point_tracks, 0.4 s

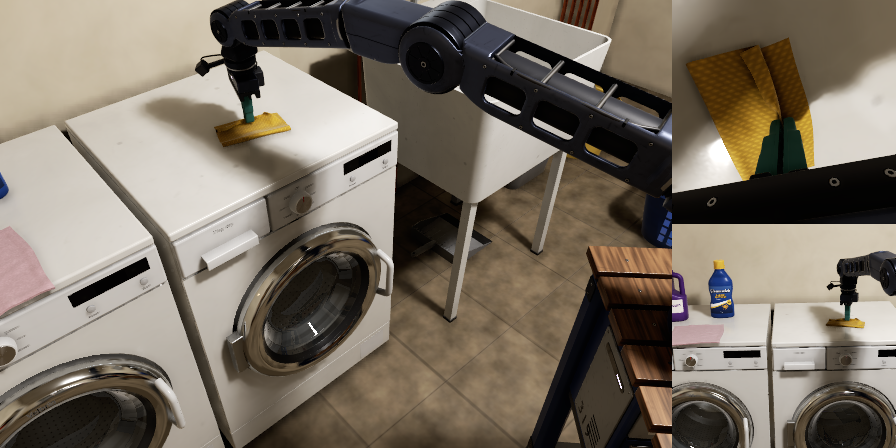R -206 -255 1312, 2 72 69, -37 -64 68, 2. Camera 1532, -4 -76 -65
0: (240.5, 68.4, 1.229)
1: (248.9, 117.3, 1.305)
2: (246.5, 112.5, 1.320)

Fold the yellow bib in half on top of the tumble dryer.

0: (239.7, 68.2, 1.234)
1: (248.0, 116.3, 1.311)
2: (245.8, 111.9, 1.324)
